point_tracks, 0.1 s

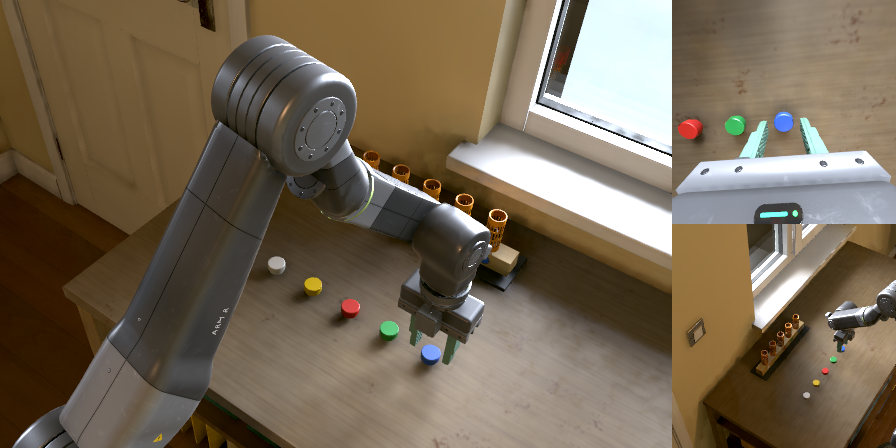R 144 182 1109, -3 71 70, 81 43 -40, 45. Base. Camera 940, 3 -71 -70
0: (441.9, 293.1, 1.025)
1: (412.8, 334.0, 1.122)
2: (450.5, 355.6, 1.096)
base: (0.000, 0.000, 0.000)

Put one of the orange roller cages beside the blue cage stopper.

0: (446.7, 278.9, 1.018)
1: (416.9, 321.3, 1.115)
2: (455.0, 342.8, 1.089)
